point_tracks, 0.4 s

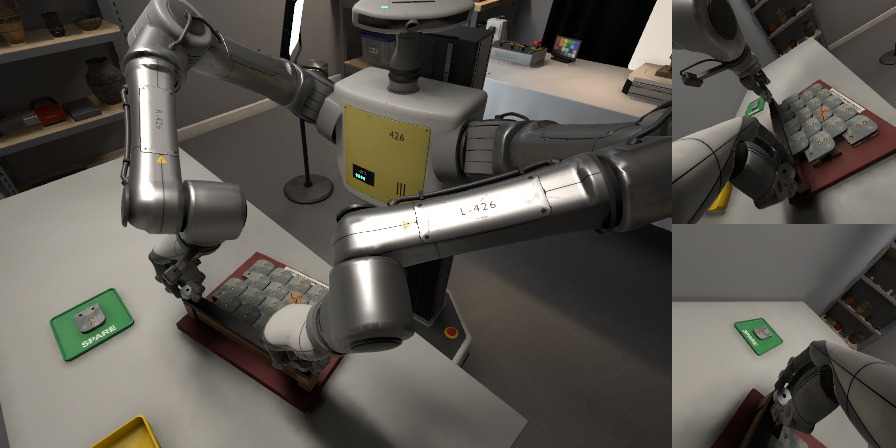R -257 117 666, 4 76 65, -88 -28 38, 18, tips 16 34 134, 25 67 135, 6 68 135, -11 47 60. L -43 199 555, 6 77 64, 88 26 -39, 17, tips 16 -35 134, 26 -68 135, 6 -68 135, -11 -46 60. Base. Camera 589, -4 -77 -64
0: (165.3, 239.8, 0.589)
1: (195.5, 294.2, 0.659)
2: (179.6, 286.6, 0.673)
3: (0.016, 0.034, 0.134)
4: (0.025, 0.067, 0.135)
5: (0.006, 0.068, 0.135)
6: (-0.011, 0.047, 0.060)
10: (295.0, 308.7, 0.478)
11: (316.1, 365.3, 0.548)
12: (294.4, 355.1, 0.562)
13: (0.016, -0.035, 0.134)
14: (0.026, -0.068, 0.135)
15: (0.006, -0.068, 0.135)
16: (-0.011, -0.046, 0.060)
base: (0.000, 0.000, 0.000)

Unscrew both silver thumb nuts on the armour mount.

0: (166.2, 239.4, 0.589)
1: (194.5, 290.0, 0.666)
2: (181.5, 289.7, 0.668)
3: (0.015, 0.043, 0.131)
4: (0.025, 0.062, 0.133)
5: (0.006, 0.061, 0.133)
6: (-0.011, 0.046, 0.060)
10: (296.1, 308.6, 0.478)
11: (313.0, 360.5, 0.554)
12: (297.8, 360.2, 0.556)
13: (0.015, -0.045, 0.131)
14: (0.025, -0.061, 0.133)
15: (0.006, -0.063, 0.134)
